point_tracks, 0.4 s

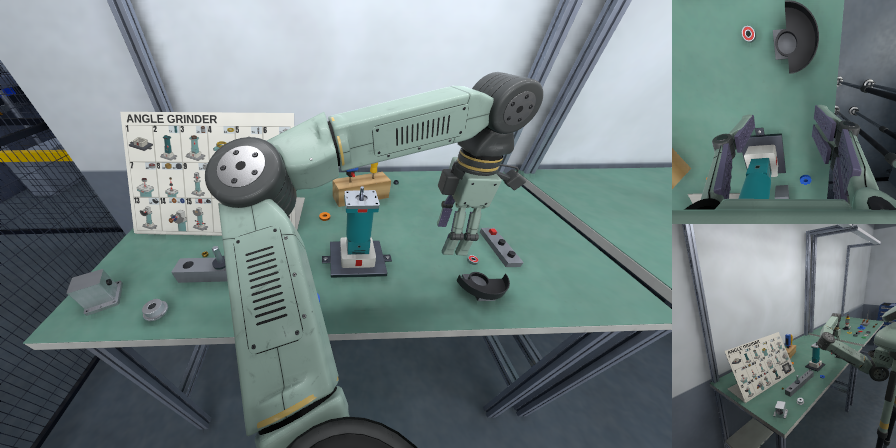R 231 19 500, -1 78 63, -6 63 -77, 74. Base. Head 9 39. Camera 482, 0 -78 -63
0: (468.9, 180.4, 0.424)
1: (441.7, 218.2, 0.537)
2: (455.6, 248.8, 0.464)
base: (0.000, 0.000, 0.000)
head: (0.149, 0.679)

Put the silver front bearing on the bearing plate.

0: (468.5, 180.3, 0.425)
1: (441.4, 218.1, 0.537)
2: (455.3, 248.6, 0.464)
base: (-0.051, -0.028, 0.001)
